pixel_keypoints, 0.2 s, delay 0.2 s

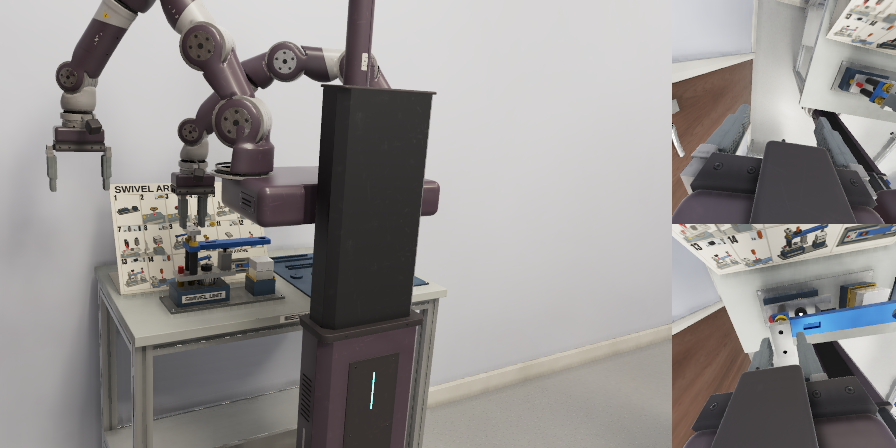R -353 -4 1424, -7 97 22, 85 -6 53, 35. L -549 -84 1242, -7 97 22, 85 -6 52, 94. Base. Camera 551, 7 -97 -23

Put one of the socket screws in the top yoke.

R390422522383494522395491521 L244356500 B500500500
